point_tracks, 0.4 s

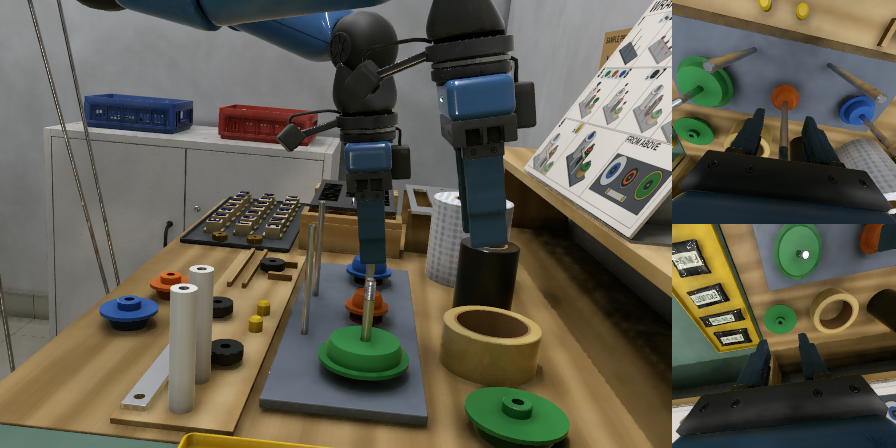R 125 0 539, 13 97 22, 7 -23 97, 40. L 43 25 742, 6 97 23, 7 -24 97, 53. Base. Camera 303, 8 -97 -24
0: (470.9, 79.5, 0.513)
1: (488.1, 232.0, 0.510)
2: (476.9, 215.5, 0.569)
10: (367.3, 141.2, 0.714)
11: (372.7, 236.1, 0.777)
12: (371.8, 253.0, 0.706)
base: (0.000, 0.000, 0.000)

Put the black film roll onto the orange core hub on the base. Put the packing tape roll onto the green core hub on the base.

0: (471.5, 78.9, 0.514)
1: (488.7, 231.2, 0.511)
2: (477.5, 214.8, 0.569)
10: (375.2, 90.3, 0.703)
11: (380.0, 190.7, 0.767)
12: (379.8, 203.3, 0.696)
